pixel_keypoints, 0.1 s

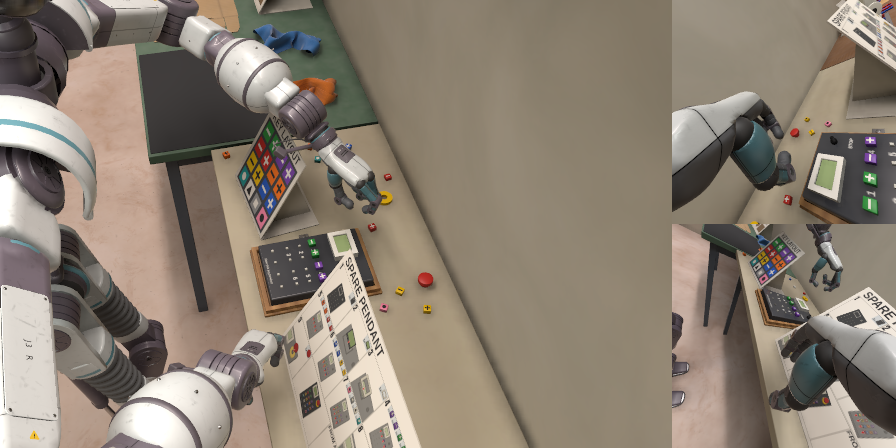R -153 298 1370, 1 63 78, 37 -73 58, 70, tips 21 13 153, 30 103 155, 6 104 155. L 55 -33 1606, 23 77 60, -78 -23 59, 14, tips 25 -34 133, 26 -82 135, 9 -54 93. Base. Camera 2094, 1 -67 -74

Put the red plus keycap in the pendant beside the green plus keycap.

R415681500t500500500i500500500m500500500 L518406507524471504533476505t500500500i500501500m500500499
